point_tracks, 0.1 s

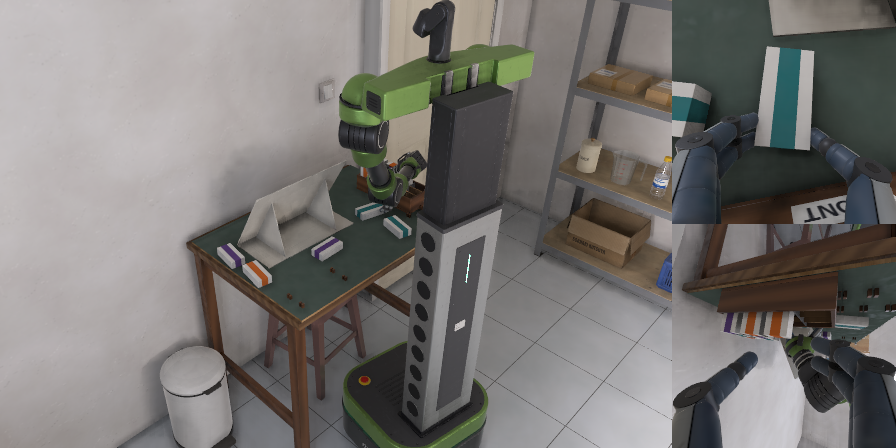R 417 -271 2581, -84 54 4, 40 67 -63, 57, tips 0 -38 146, 12 37 147, -12 37 147. L 175 -76 2525, -42 87 26, -52 -47 72, 49, tips 0 33 145, 12 -34 146, -12 -34 147. Base. Camera 2168, 0 -83 -55
0: (461.0, 141.4, 2.576)
1: (431.6, 151.5, 2.605)
2: (441.0, 162.9, 2.557)
3: (0.000, -0.038, 0.146)
4: (0.012, 0.037, 0.147)
5: (-0.012, 0.037, 0.147)
10: (391.7, 177.8, 2.494)
11: (373.5, 200.4, 2.549)
12: (383.3, 208.0, 2.500)
13: (0.000, 0.033, 0.145)
14: (0.012, -0.034, 0.146)
15: (-0.012, -0.034, 0.147)
base: (0.000, 0.000, 0.000)

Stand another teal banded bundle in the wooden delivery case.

0: (461.0, 141.3, 2.576)
1: (431.6, 151.5, 2.605)
2: (441.0, 162.9, 2.557)
3: (0.000, -0.037, 0.146)
10: (391.8, 177.6, 2.493)
11: (374.6, 201.0, 2.543)
12: (382.3, 207.0, 2.504)
13: (0.000, 0.006, 0.135)
14: (0.012, -0.010, 0.140)
15: (-0.012, -0.010, 0.141)
